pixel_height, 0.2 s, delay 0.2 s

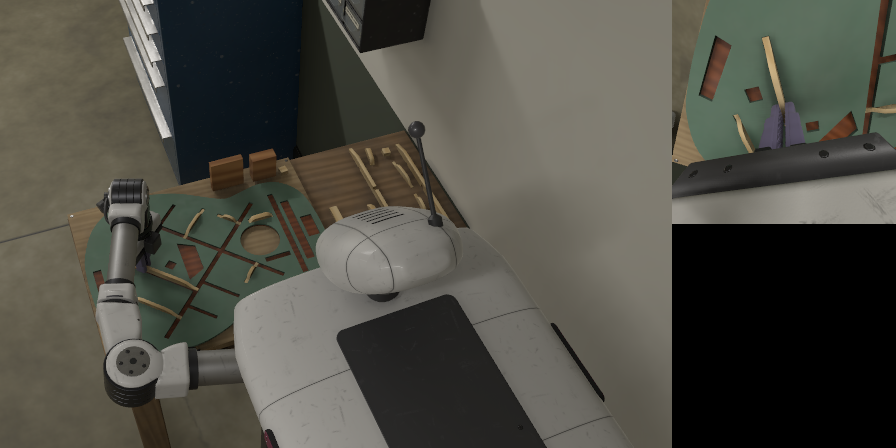R -309 1378 955, 0 100 0, 37 0 93, 6. Base. Camera 1404, 6 78 62, 100 -7 0

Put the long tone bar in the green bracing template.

R143264024500500500494 B500500500
